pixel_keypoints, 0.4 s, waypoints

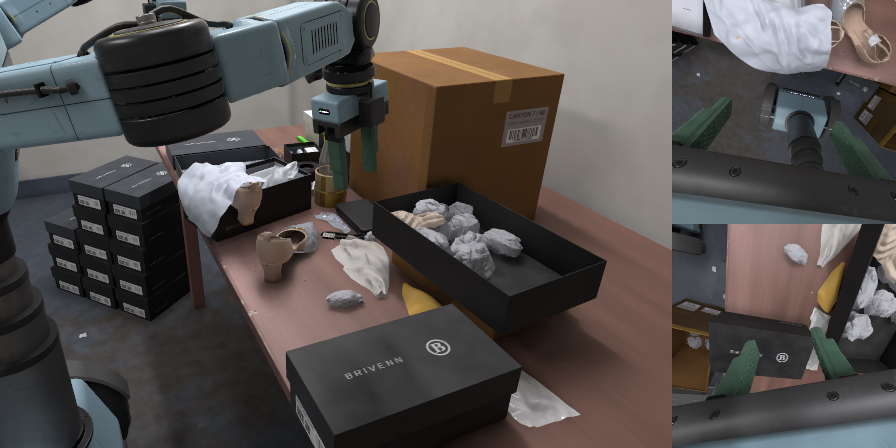R 28 -76 790, 8 87 50, 63 -43 65, 59. L -318 -316 1082, -1 89 46, 43 42 -80, 110. Camera 1268, 2 -89 -46

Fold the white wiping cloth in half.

R516307551509429578545412525 L303154524316257524306239522
